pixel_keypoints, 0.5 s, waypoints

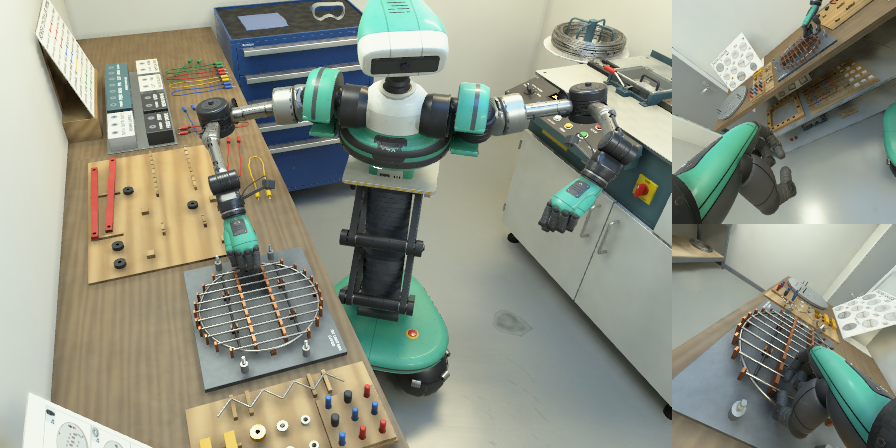R -195 108 1351, 14 81 57, 30 51 -81, 4, tips 17 33 106, 18 61 108, 6 43 74, -10 40 66, -22 39 60. L 505 13 1276, -2 78 62, 86 -30 41, 5, tips 18 -32 106, 18 -61 108, 6 -44 74, -10 -41 66, -22 -39 59. Base. Camera 965, 1 -78 -63

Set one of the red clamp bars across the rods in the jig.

R407483479417539483420550478t500500500i501500500m500500500r500500500l500500500 L730443500720504501711511499t500501500i500501500m500500500r500500500l500500499 B500500500
